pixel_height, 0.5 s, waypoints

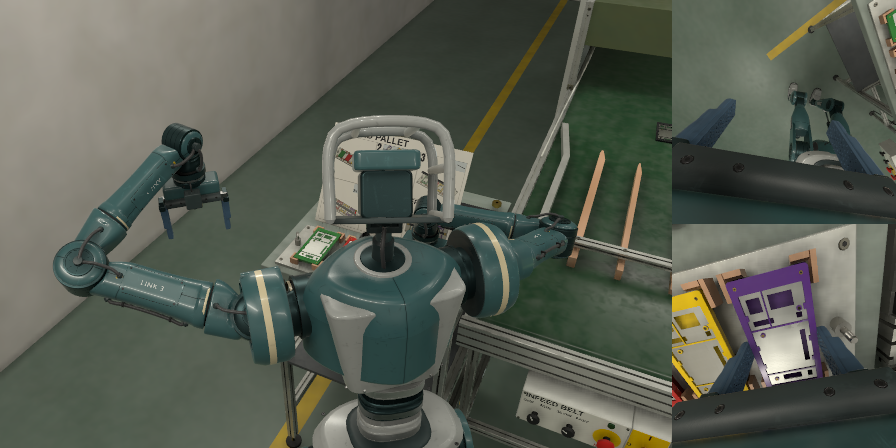R 211 1083 1199, 1 100 0, 89 -1 -45, 75. L -304 790 1034, 1 100 -1, 96 0 26, 110. Base. Camera 1121, -1 60 80, 100 1 0

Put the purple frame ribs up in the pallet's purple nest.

R421274040500501500490 L198226331 B500500500
